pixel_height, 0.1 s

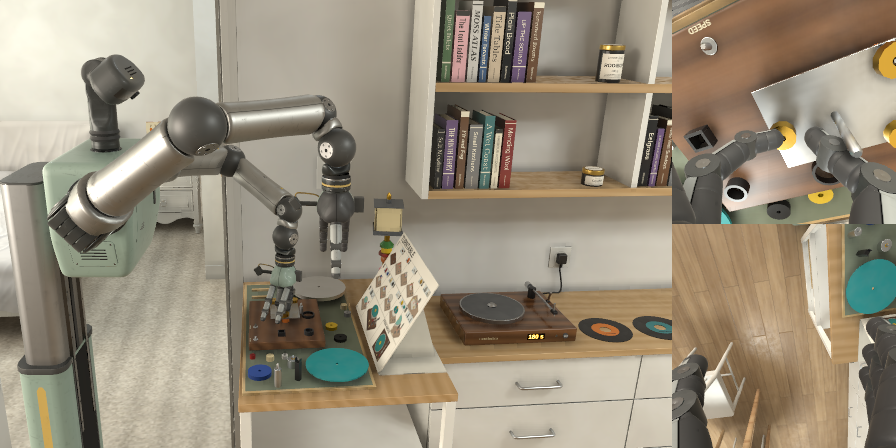R 7 501 1279, 0 100 0, -3 0 100, 126, tips 0 -75 145, 23 74 147, 0 74 147, -23 74 147. L -140 876 1792, -2 100 -4, 32 4 95, 17, tips 0 27 145, 23 -103 129, 0 -8 139, -23 -102 130. Base. Camera 954, 1 32 95, 100 -2 0

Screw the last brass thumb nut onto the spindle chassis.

R334256453500500500500 L284311072499500500544t500499500i500500500m500454510r500500500 B500500500
